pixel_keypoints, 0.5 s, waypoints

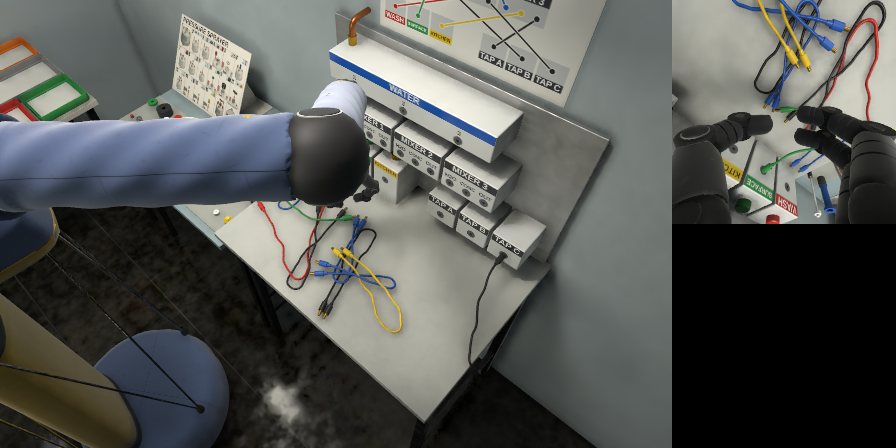R 33 -63 1294, 6 52 85, -100 7 3, 26, tips 0 -25 159, 15 24 160, -15 24 160. Base. Camera 1961, -6 -60 -80

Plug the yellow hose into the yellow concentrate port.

R511431502519471503505473501t500504499i500496499m500496499 B499501500
